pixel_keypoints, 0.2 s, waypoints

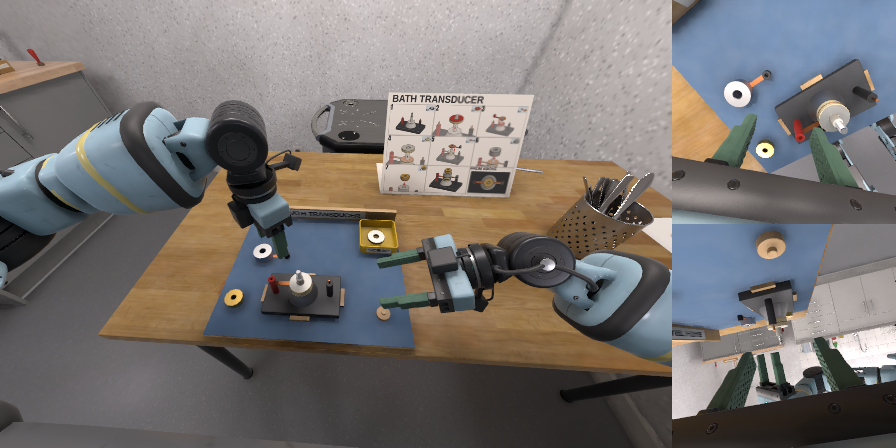R 87 100 390, -90 25 34, -6 72 -69, 66. L -124 33 436, 0 69 72, 66 54 -52, 60. Base. Camera 477, 0 -69 -72

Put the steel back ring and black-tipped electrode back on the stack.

R624565501547553499551620499 L405450655431529633414499622 B500500500
